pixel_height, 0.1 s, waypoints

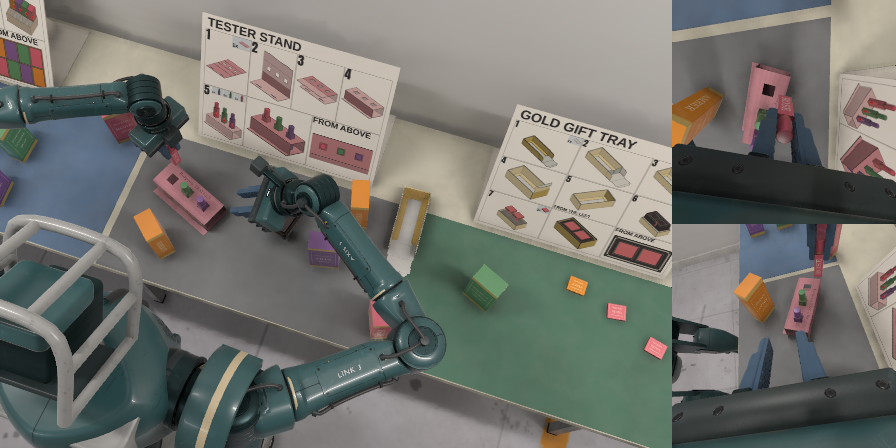R -185 1241 507, -72 66 21, 29 2 96, 28. L -346 1299 651, 0 100 0, 63 0 77, 17. Base. Camera 1445, 0 94 35, 100 0 0

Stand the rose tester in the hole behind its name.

R240202204501500500500 L163159134500504500484 B500500500
